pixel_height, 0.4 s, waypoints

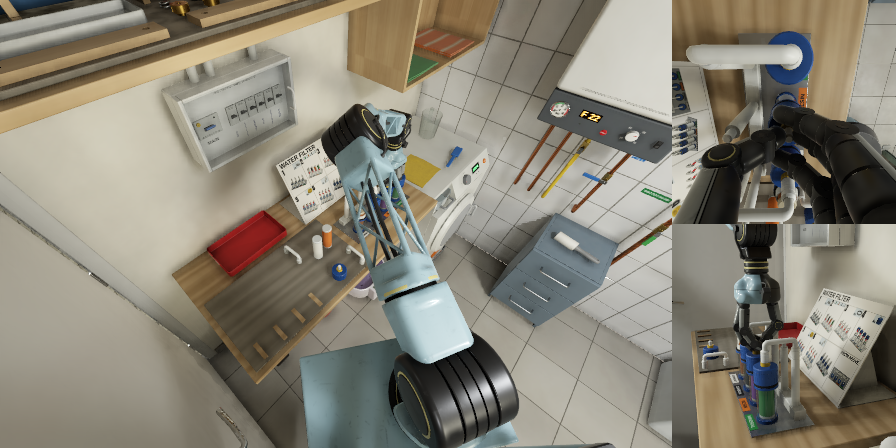R 223 863 928, 1 100 0, 68 -1 -73, 6, tips 0 -9 174, 30 -4 173, 0 20 179, -30 -6 173. Camera 1044, 0 78 62, 100 0 0

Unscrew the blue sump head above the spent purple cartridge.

R386179182499417501494t500519490i500500500m500482494r500500500
